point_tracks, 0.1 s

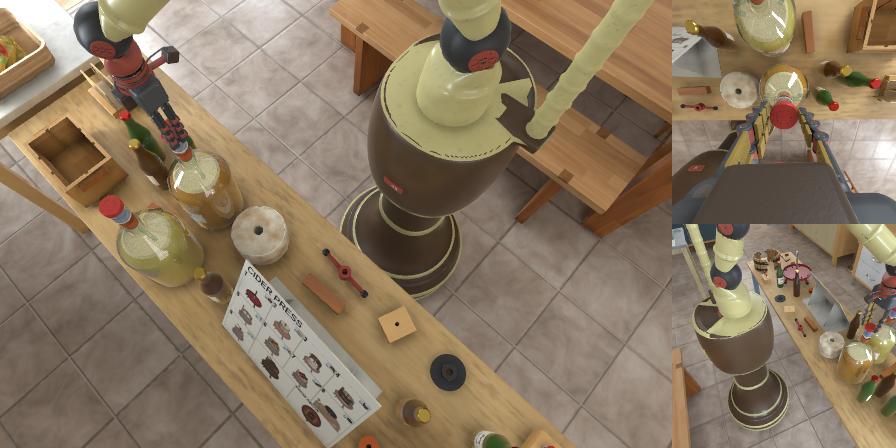R -362 -201 932, 0 36 93, -74 -62 25, 44. Base. Camera 1191, 0 -36 -93
0: (144.7, 94.3, 0.820)
1: (177.4, 138.5, 0.924)
2: (158.1, 121.5, 0.939)
base: (0.000, 0.000, 0.000)

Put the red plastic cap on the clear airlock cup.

0: (146.7, 96.8, 0.827)
1: (177.6, 139.2, 0.932)
2: (161.2, 124.7, 0.945)
